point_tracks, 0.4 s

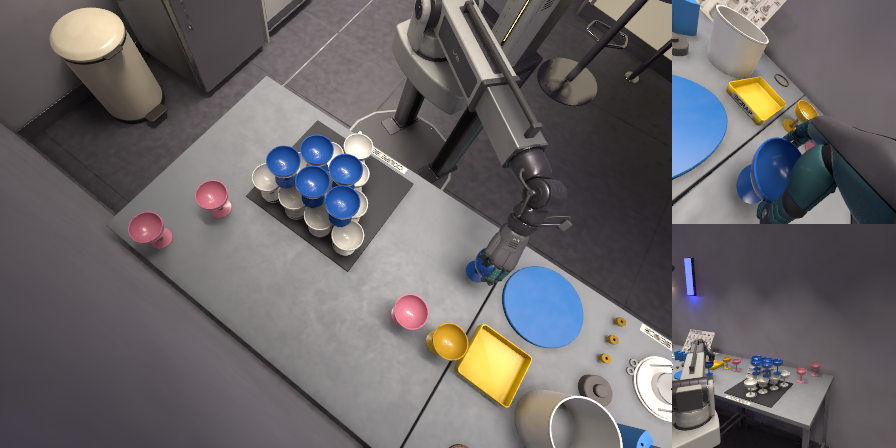R 411 105 899, -5 34 94, -43 84 -33, 82, tips 15 0 122, 24 98 121, 6 95 123, -8 30 73, -16 30 63. Base. Camera 981, 5 -34 -94
0: (516.8, 250.7, 0.787)
1: (497.1, 246.2, 0.916)
2: (486.5, 280.4, 0.882)
3: (0.015, 0.000, 0.122)
4: (0.024, 0.098, 0.121)
5: (0.006, 0.095, 0.123)
6: (-0.008, 0.030, 0.073)
7: (-0.016, 0.030, 0.063)
base: (0.000, 0.000, 0.000)

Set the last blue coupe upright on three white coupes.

0: (500.5, 217.4, 0.764)
1: (485.9, 222.7, 0.889)
2: (467.8, 246.8, 0.863)
3: (0.016, 0.012, 0.122)
4: (0.024, 0.090, 0.123)
5: (0.006, 0.090, 0.123)
6: (-0.008, 0.028, 0.066)
7: (-0.015, 0.030, 0.059)
